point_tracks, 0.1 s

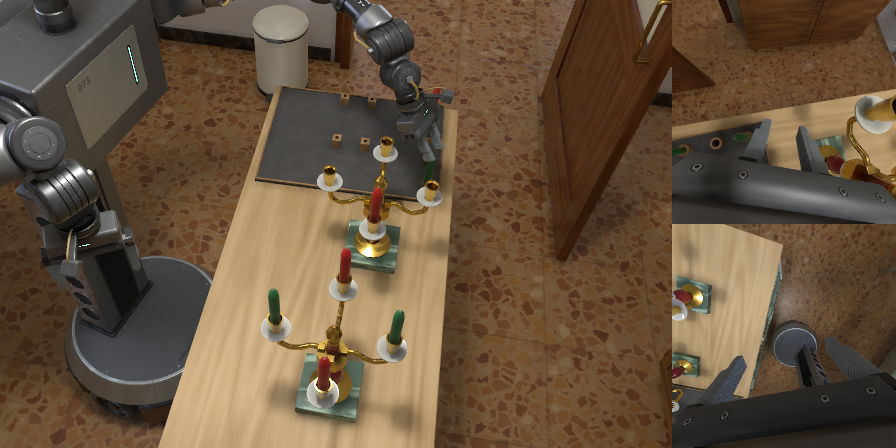R -399 79 1134, -4 61 79, -94 25 -23, 110. L 229 -173 1582, 43 73 53, -52 68 -51, 36. Base. Camera 2200, 4 -61 -79
0: (79.0, 227.1, 1.039)
1: (136.9, 260.2, 1.149)
2: (57.8, 280.6, 1.118)
10: (413.8, 107.0, 1.518)
11: (427.1, 156.6, 1.567)
12: (437.9, 141.7, 1.596)
base: (0.000, 0.000, 0.000)

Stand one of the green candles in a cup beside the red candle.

0: (79.3, 226.8, 1.039)
1: (137.2, 260.0, 1.149)
2: (58.1, 280.4, 1.119)
10: (414.4, 105.1, 1.574)
11: (429.5, 152.5, 1.621)
12: (438.7, 137.9, 1.652)
